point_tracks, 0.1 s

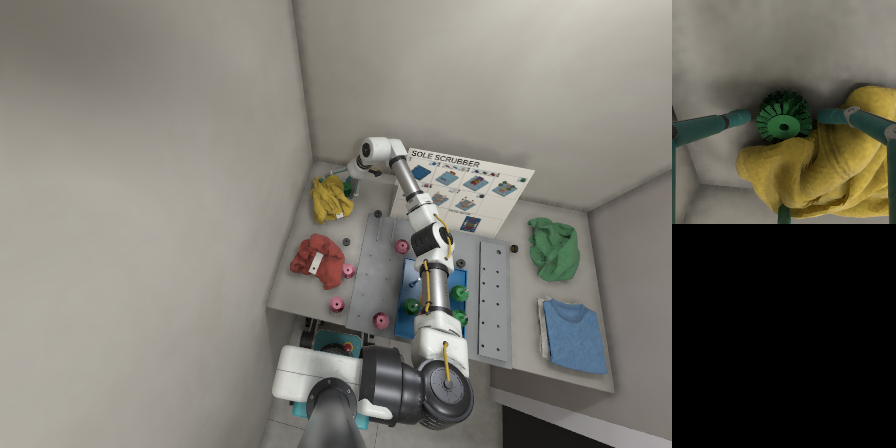R 25 -159 1147, -36 31 88, -55 69 -47, 114, tips 0 -47 200, 40 23 199, -83 48 200. Base. Camera 1793, 0 -40 -92
0: (352.5, 172.7, 1.042)
1: (349.0, 176.5, 1.179)
2: (332.0, 195.9, 1.116)
3: (0.000, -0.047, 0.200)
4: (0.040, 0.023, 0.199)
5: (-0.083, 0.048, 0.200)
base: (0.000, 0.000, 0.000)

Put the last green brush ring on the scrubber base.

0: (351.6, 172.7, 1.043)
1: (348.2, 176.4, 1.180)
2: (331.1, 195.9, 1.117)
4: (0.041, 0.024, 0.199)
5: (-0.083, 0.048, 0.199)
